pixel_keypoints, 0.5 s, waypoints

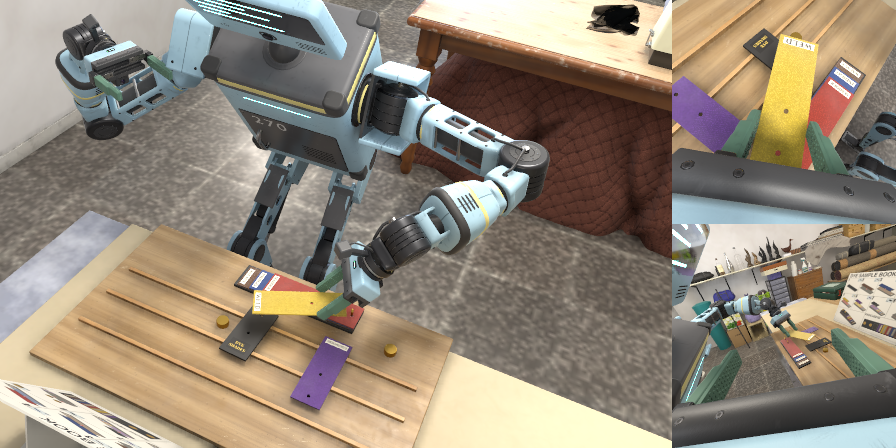R -394 -286 1232, 73 55 -41, -68 48 -56, 110. L -23 145 1158, -70 56 45, -5 -67 74, 57. Camera 1723, 8 -74 -67

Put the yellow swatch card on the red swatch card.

R274251500333273500279306500 L544569501504585514495622521
